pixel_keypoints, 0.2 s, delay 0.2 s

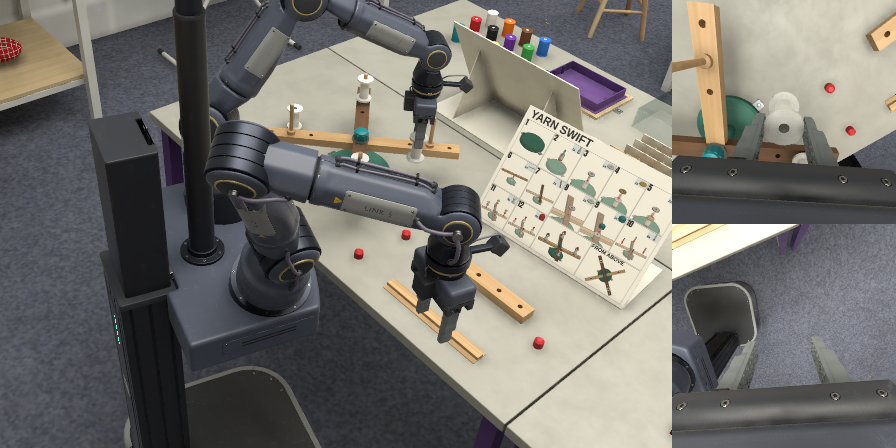R 157 155 1276, -7 75 66, 43 62 -66, 58. L 191 -200 1831, -7 75 66, -6 65 -75, 40. Base. Camera 1260, 7 -75 -66

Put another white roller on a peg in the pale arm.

R608563500 L605249520597326521597307518 B500500500
